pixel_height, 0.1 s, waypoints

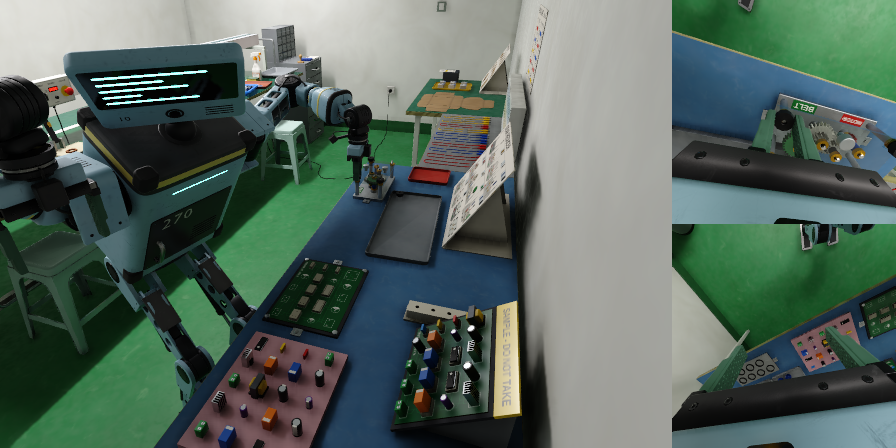R -420 337 525, 0 100 0, 59 0 81, 110. L 62 594 1344, -1 100 0, 28 0 96, 25. Base. Camera 682, -1 51 86, 100 2 0

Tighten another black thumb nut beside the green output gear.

R063244345 L356174088500488500509 B500500500
